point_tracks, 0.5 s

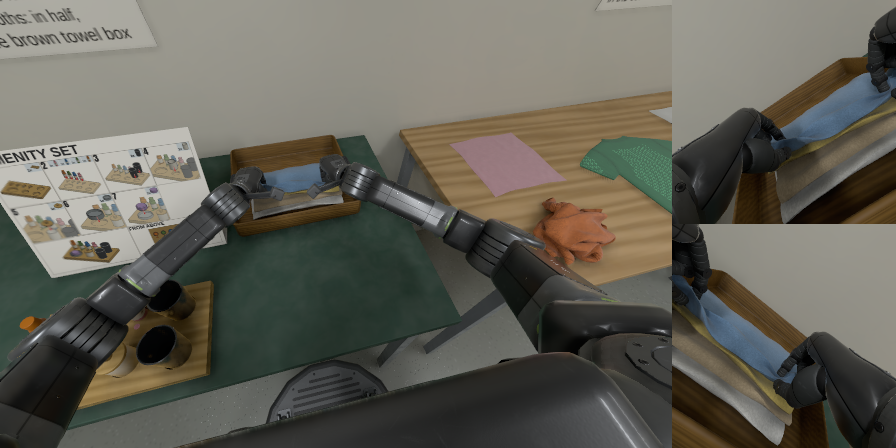R -31 -128 767, -18 29 94, -35 -91 21, 0, tips 15 37 123, 17 54 124, 6 45 63, -10 43 56, -22 42 51. L -207 -94 736, 9 24 97, 13 96 -25, 0, tips 16 -51 122, 15 -70 125, 7 -45 63, -10 -43 56, -22 -42 51. Base. Head -12 52. Camera 595, 0 -60 -80
0: (331.3, 159.8, 0.654)
1: (325.7, 183.5, 0.765)
2: (323.5, 177.6, 0.769)
3: (0.015, 0.037, 0.123)
4: (0.017, 0.054, 0.124)
5: (0.006, 0.045, 0.063)
6: (-0.010, 0.043, 0.056)
7: (-0.022, 0.042, 0.051)
10: (245.6, 172.6, 0.620)
11: (263.4, 193.8, 0.734)
12: (263.0, 187.3, 0.739)
13: (0.016, -0.051, 0.122)
14: (0.015, -0.070, 0.125)
15: (0.007, -0.045, 0.063)
16: (-0.010, -0.043, 0.056)
17: (-0.022, -0.042, 0.051)
base: (0.000, 0.000, 0.000)
head: (-0.209, 0.909)

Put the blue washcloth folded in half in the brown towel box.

0: (330.6, 157.3, 0.649)
1: (328.3, 188.6, 0.753)
2: (321.7, 172.3, 0.768)
3: (0.015, 0.008, 0.124)
4: (0.015, 0.085, 0.125)
5: (0.006, 0.043, 0.071)
6: (-0.010, 0.041, 0.062)
7: (-0.021, 0.040, 0.056)
10: (244.3, 170.2, 0.619)
11: (262.4, 199.2, 0.725)
12: (261.7, 182.6, 0.741)
13: (0.016, -0.012, 0.125)
14: (0.015, -0.085, 0.126)
15: (0.007, -0.045, 0.072)
16: (-0.010, -0.040, 0.063)
17: (-0.021, -0.039, 0.058)
